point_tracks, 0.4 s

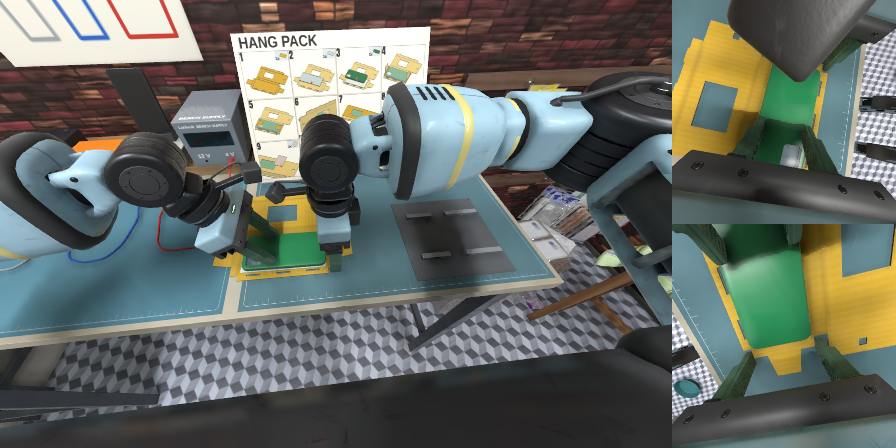R -6 42 438, 2 62 79, -10 -78 61, 82. L -125 40 420, 47 50 73, 11 78 -61, 50. Base. Head -6 52. Camera 383, 0 -62 -79
0: (329.9, 202.3, 0.344)
1: (334.8, 268.1, 0.407)
2: (329.8, 224.0, 0.470)
10: (213.2, 209.1, 0.333)
11: (267.1, 260.9, 0.398)
12: (269.9, 229.2, 0.441)
base: (0.000, 0.000, 0.000)
head: (-0.106, 0.906)

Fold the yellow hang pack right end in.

0: (314.2, 203.4, 0.343)
1: (333.1, 267.2, 0.406)
2: (328.5, 224.0, 0.467)
10: (214.3, 210.1, 0.335)
11: (267.5, 261.6, 0.400)
12: (270.2, 230.0, 0.444)
